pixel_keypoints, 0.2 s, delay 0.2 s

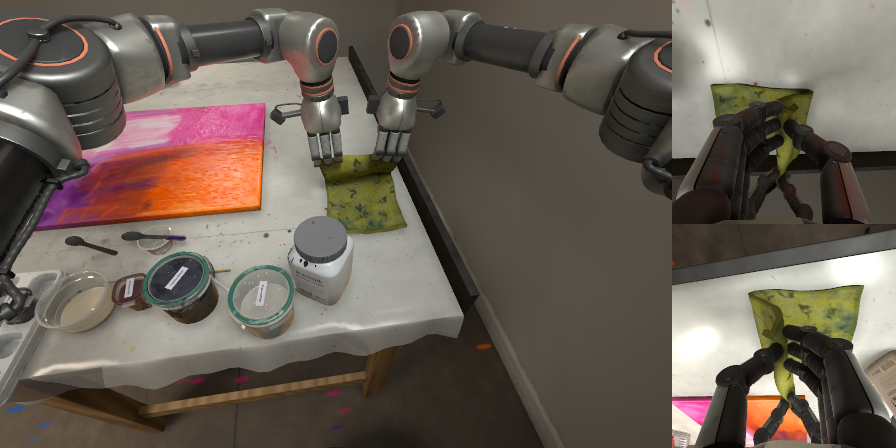R 104 -158 671, -12 61 78, 8 79 -61, 2, tips 0 -9 144, 23 8 145, 0 10 147, -23 6 146. L -19 -151 664, 10 60 79, -9 -79 61, 2, tips 0 8 144, 23 -10 146, 0 -11 147, -23 -6 146. Base. Camera 516, 0 -66 -75

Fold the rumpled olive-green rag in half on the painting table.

R564355519550429491551435494t500503499i500500500m500496498r500501500 L488355533494429503495434506t500497499i500500499m500504498r500500500 B500500500
